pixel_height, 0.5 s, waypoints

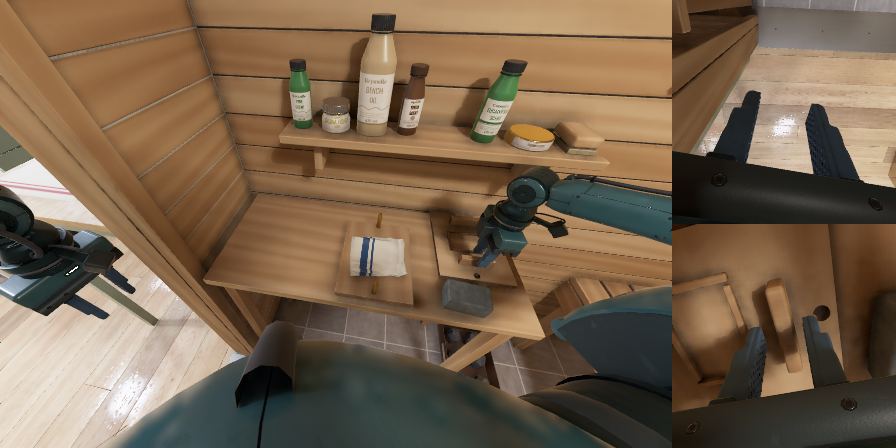R 358 465 341, 1 100 0, -18 0 -98, 31. L -391 385 188, 0 100 0, -36 0 -93, 39. Base. Head -12 46. Camera 515, 0 72 70, 100 0 0

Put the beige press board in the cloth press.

R477260028500501500500 B500500500
